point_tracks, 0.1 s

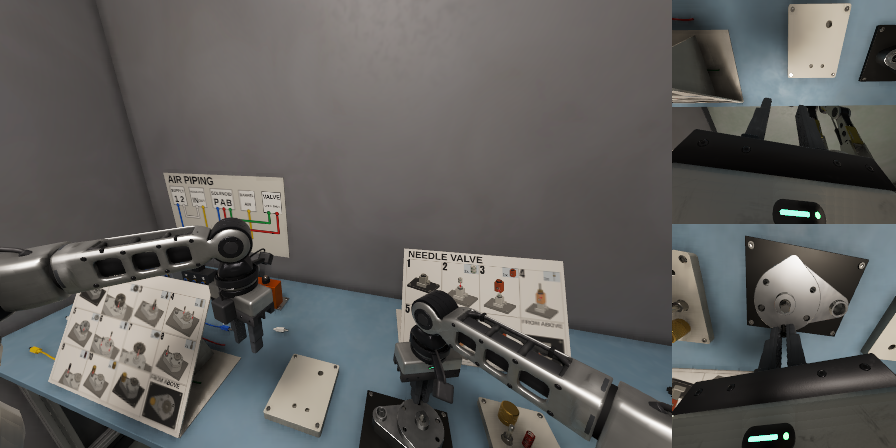R 172 350 460, 0 94 33, -100 3 -9, 9. L -168 222 431, 0 94 33, 87 16 -47, 35. Base. Camera 564, 0 -94 -33
0: (426.9, 349.2, 0.420)
1: (425.6, 392.7, 0.461)
2: (412.2, 394.1, 0.459)
10: (238.4, 285.2, 0.391)
11: (257.7, 344.4, 0.418)
12: (238.0, 332.9, 0.444)
base: (0.000, 0.000, 0.000)

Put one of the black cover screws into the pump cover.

0: (426.6, 352.7, 0.423)
1: (423.3, 395.9, 0.463)
2: (414.0, 396.9, 0.462)
10: (238.4, 285.3, 0.391)
11: (257.6, 344.5, 0.418)
12: (238.0, 333.0, 0.444)
